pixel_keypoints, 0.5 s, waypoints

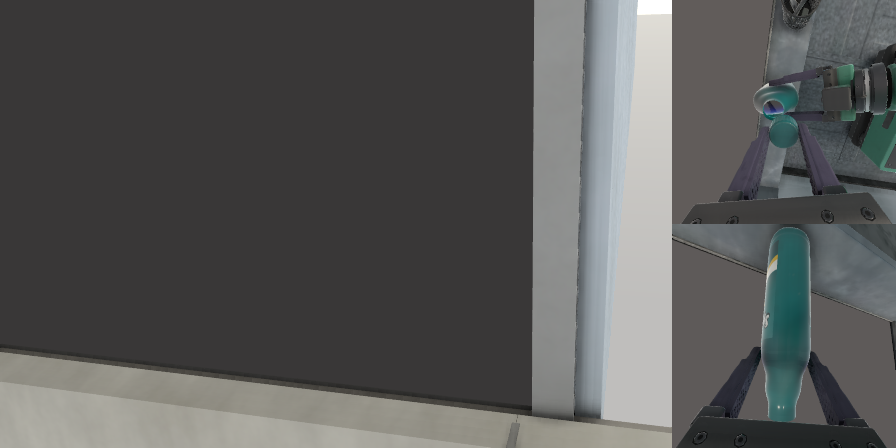R 2 166 1875, 10 79 -61, 99 -10 3, 61. L 18 59 1835, 8 92 39, 5 -40 92, 38. Camera 1185, -8 -92 -39

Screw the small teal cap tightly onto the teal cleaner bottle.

R492547500474618500519612500 L500467491506539489503554494
